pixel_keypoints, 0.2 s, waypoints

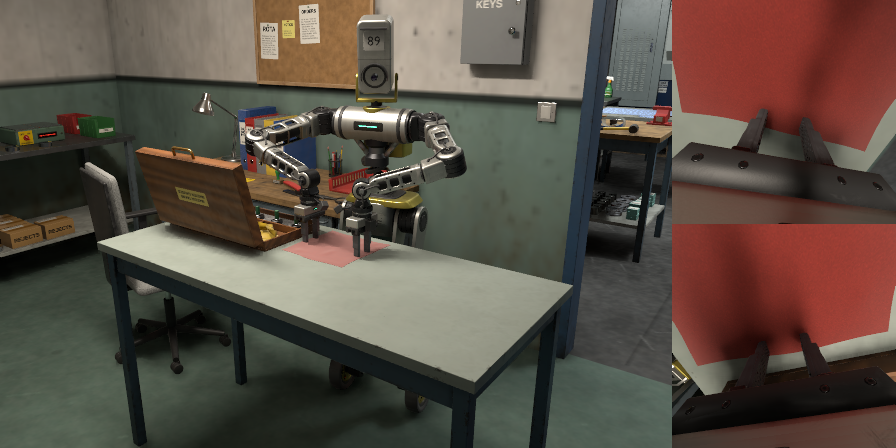R -89 45 2061, 1 95 30, -63 24 -74, 43. L 85 87 1921, 1 95 30, 63 -24 74, 44. Base. Camera 680, -1 -95 -30

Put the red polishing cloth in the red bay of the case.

R473471501 L525488501529536499520543503 B500500500
